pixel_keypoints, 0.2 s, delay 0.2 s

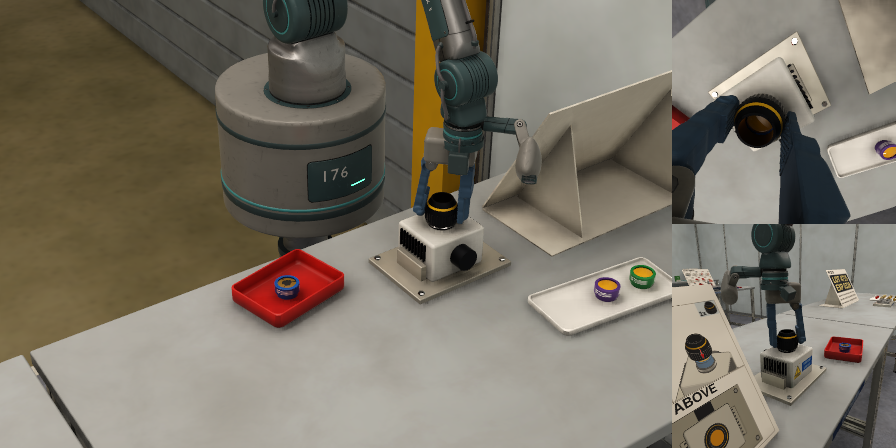R 206 -19 1821, 1 84 54, 97 12 -21, 55. Base. Camera 1082, -1 -84 -54

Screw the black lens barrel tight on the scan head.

R622393496601478500636494493 B500500500
